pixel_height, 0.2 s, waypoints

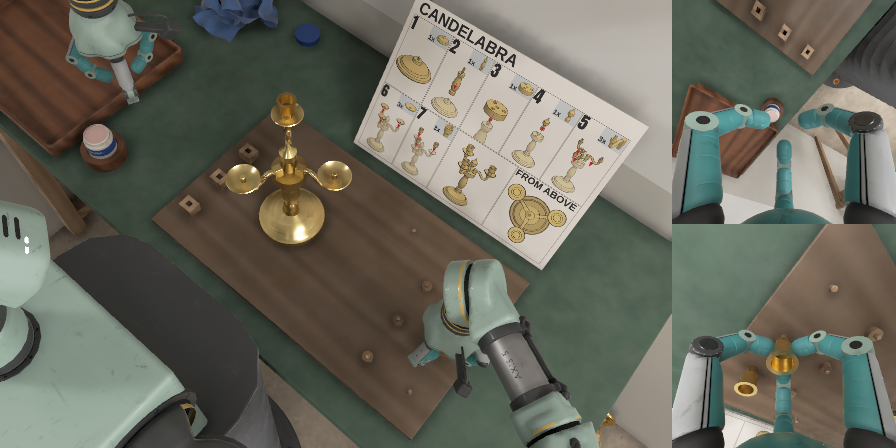R 197 970 297, 0 100 0, -87 0 50, 21, tips 0 -21 131, 16 9 131, -15 8 131. L -289 740 629, 0 100 0, 41 0 -91, 35, tips 0 25 132, 22 -12 132, -22 -12 132. Base. Camera 1011, 3 88 47, 100 -3 0

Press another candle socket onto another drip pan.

R443344061500500500485t500507496i488494492m511494493 L125080271500501500499t500500499i500500499m500500500 B500500500
